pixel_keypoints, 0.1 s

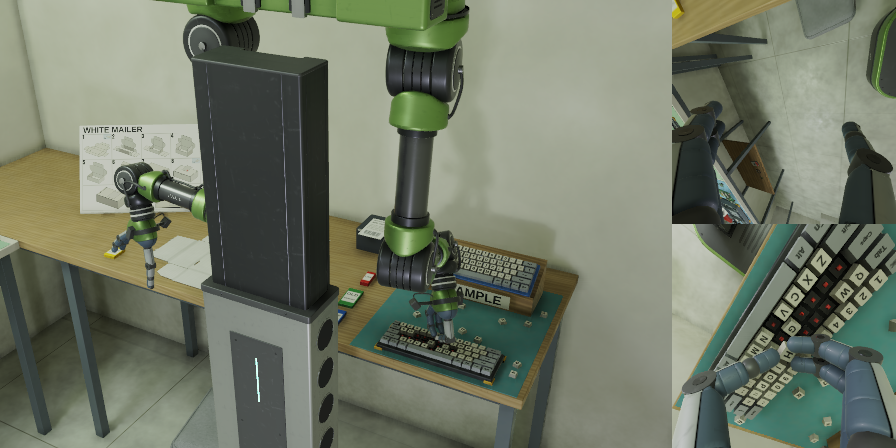R 256 282 1803, -2 85 52, -25 -51 83, 8, tips 0 -13 129, 12 12 131, -12 14 131. L -514 103 1865, -33 76 56, 67 60 -44, 126, tips 0 75 145, 12 -74 147, -12 -74 147. Base. Camera 1933, 0 -89 -47

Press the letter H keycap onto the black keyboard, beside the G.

R606612498603674500599666496t500502499i500498499m500497498 L308505500315586500284532500 B500500500
